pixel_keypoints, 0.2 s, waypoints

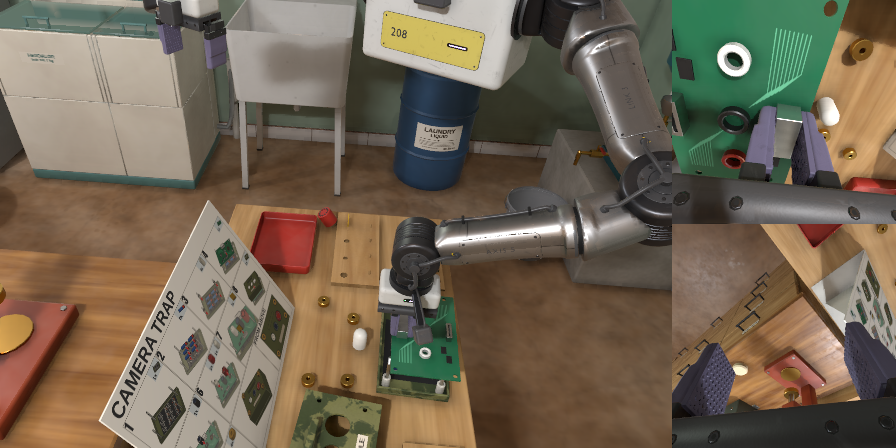R -246 -299 880, -4 78 63, 84 37 -40, 94. L 115 172 874, -4 78 62, -99 -10 6, 17. Base. Camera 803, 4 -78 -63

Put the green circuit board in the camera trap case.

R348137500 L570555539556627536567629537 B500500500
